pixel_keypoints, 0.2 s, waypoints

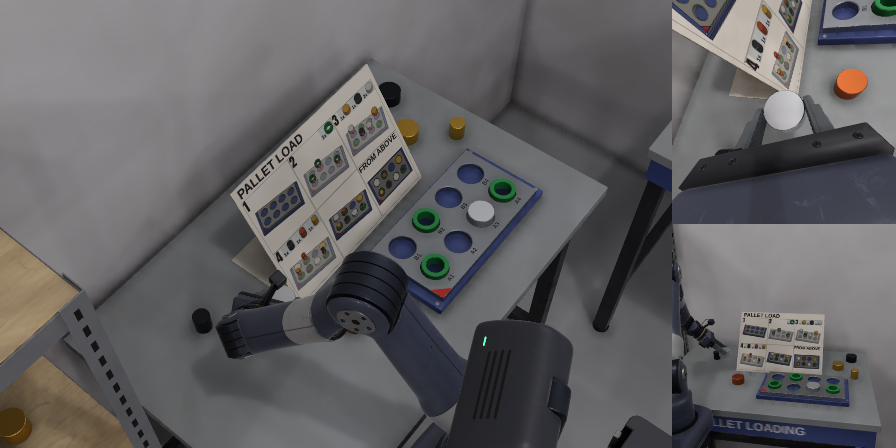R -106 143 1748, 23 -18 96, 96 22 -19, 55. Base. Camera 1616, -4 -58 -81

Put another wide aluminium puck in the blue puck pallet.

R451627503455596502484609503 B500500500
